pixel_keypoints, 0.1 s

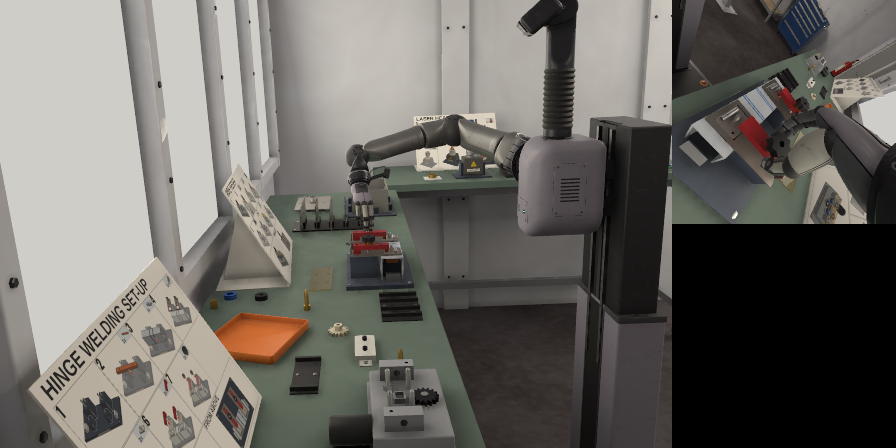R 87 1 1712, 5 97 25, 5 25 -97, 37, tips 13 14 104, 20 63 106, 5 64 105, -8 34 55. Base. Camera 1403, -5 -97 -25

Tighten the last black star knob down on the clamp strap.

R528435499526496495534501503t500504500i500494500m500495500r500500500 B500500500
